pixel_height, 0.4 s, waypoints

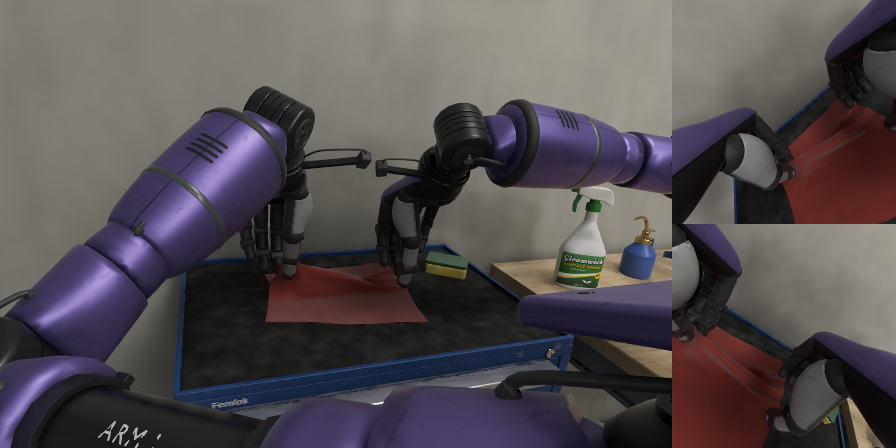R 150 382 873, -2 100 0, -19 -1 98, 73, tips 26 31 218, 37 129 219, 7 130 219, -21 133 213, -48 136 191. L -76 369 821, 2 100 0, 17 0 -99, 0, tips 26 -71 218, 37 -93 221, 7 -88 219, -22 -88 213, -48 -92 191. Camera 431, 2 32 95, 100 -5 0

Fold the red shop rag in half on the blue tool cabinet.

R396265049500500500499t500503500i500502500m500501500r500500500l500500500 L288263062t503473490i498518494m501505497r500500500l500499500
